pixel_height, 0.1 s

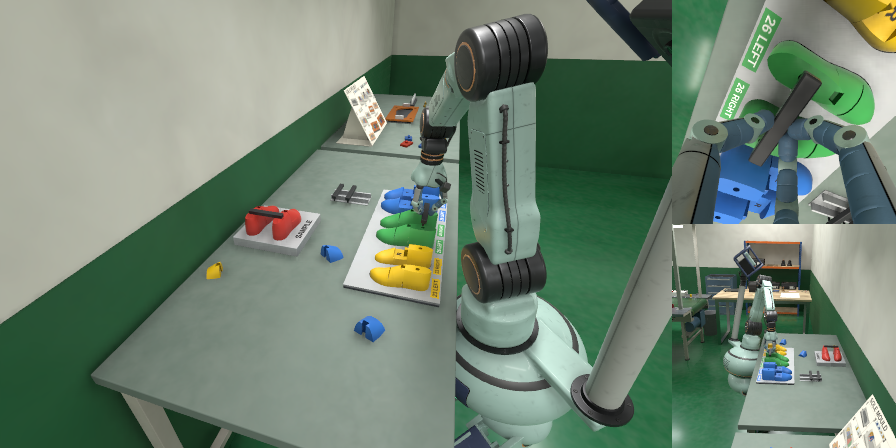R 250 497 853, 0 100 0, -96 0 29, 11, tips 0 -18 147, 7 9 143, -7 9 143. Base. Camera 598, -1 54 84, 100 1 0

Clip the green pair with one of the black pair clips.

R423211097500500500489t500513494i495492495m505493496 B500500500
